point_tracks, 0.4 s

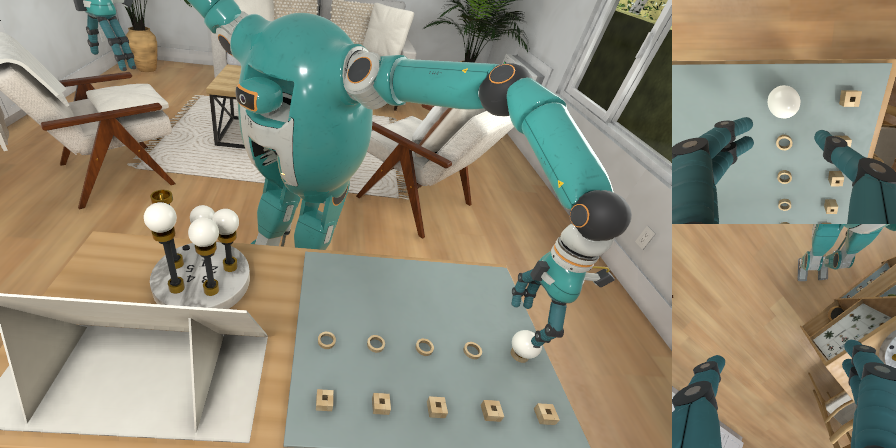R -554 -412 953, -10 78 62, 79 43 -43, 126, tips 0 -75 146, 12 74 147, -12 74 147. L 348 171 696, -11 78 62, -7 61 -79, 67, tips 0 43 146, 12 -42 147, -12 -42 146. Base. Camera 646, 10 -78 -62
0: (95.1, -1.0, 0.879)
1: (93.3, 47.5, 0.984)
2: (125.7, 62.3, 0.922)
3: (0.000, -0.075, 0.146)
4: (0.012, 0.074, 0.147)
5: (-0.012, 0.074, 0.147)
10: (560.9, 271.2, 0.622)
11: (537.7, 339.0, 0.662)
12: (522.1, 299.6, 0.730)
13: (0.000, 0.043, 0.146)
14: (0.012, -0.042, 0.147)
15: (-0.012, -0.042, 0.146)
base: (0.000, 0.000, 0.000)

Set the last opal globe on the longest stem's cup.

0: (95.1, -0.9, 0.879)
1: (93.3, 47.5, 0.984)
2: (125.7, 62.4, 0.922)
10: (569.0, 281.6, 0.633)
11: (550.0, 348.3, 0.672)
12: (527.0, 308.4, 0.740)
13: (0.000, 0.042, 0.146)
